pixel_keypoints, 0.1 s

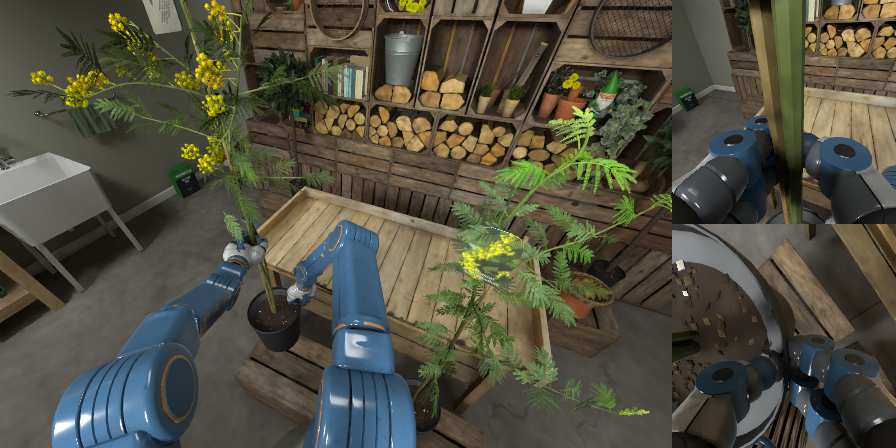R -146 297 1016, -27 67 69, 89 -9 44, 0, tips 0 -9 114, 16 11 117, -15 9 120. L -244 47 774, 7 -49 87, 100 5 -5, 0, tips 0 8 113, 11 -8 119, -19 -10 120. Camera 1770, 0 -76 -65

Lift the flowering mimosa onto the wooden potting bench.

R468584488460609489464608489t500507495i497483487m505483489 L402552479421514481415514481t501489491i504514492m504516491
